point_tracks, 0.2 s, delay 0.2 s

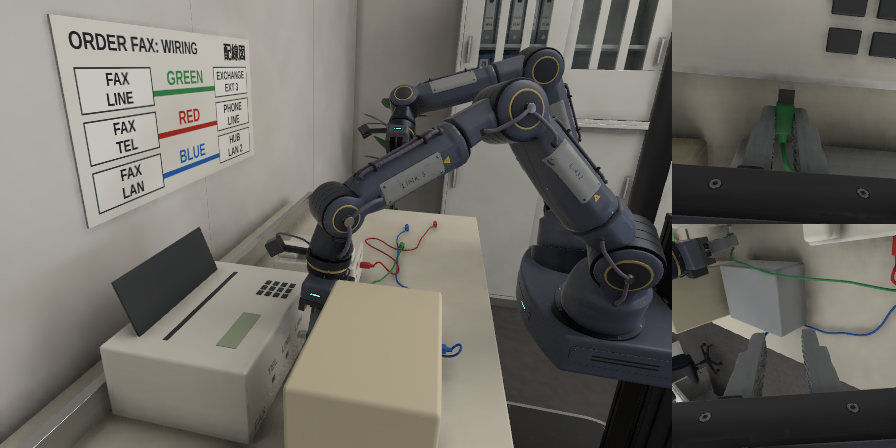R 124 -87 961, -18 90 -40, 16 43 89, 28. L -33 182 730, -15 91 37, 24 -33 91, 13. Base. Camera 492, 2 -94 -34
0: (398.3, 138.3, 1.009)
1: (390.9, 177.5, 0.940)
2: (391.9, 188.7, 0.982)
10: (325.6, 269.3, 0.685)
11: (317.9, 327.1, 0.745)
12: (312.4, 338.1, 0.715)
base: (0.000, 0.000, 0.000)

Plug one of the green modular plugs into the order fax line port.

0: (398.3, 138.3, 1.009)
1: (391.0, 177.5, 0.940)
2: (392.0, 188.7, 0.982)
10: (322.6, 279.5, 0.682)
11: (313.9, 338.7, 0.736)
12: (310.4, 345.8, 0.718)
